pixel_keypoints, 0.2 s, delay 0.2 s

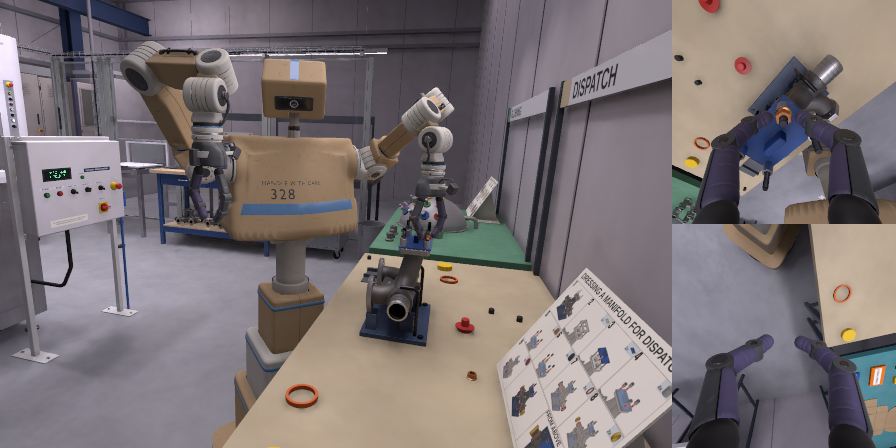R -260 -20 834, -3 98 22, 84 15 -52, 24, tips 0 -20 145, 0 20 146. L 236 23 1043, -3 98 22, -87 8 -49, 26, tips 0 21 147, 0 -21 147. Base. Camera 523, 4 -98 -22

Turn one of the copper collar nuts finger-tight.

R372396500366482502382486498t500500500i500500500 L594443500591515493589510507t500500500 B500500500
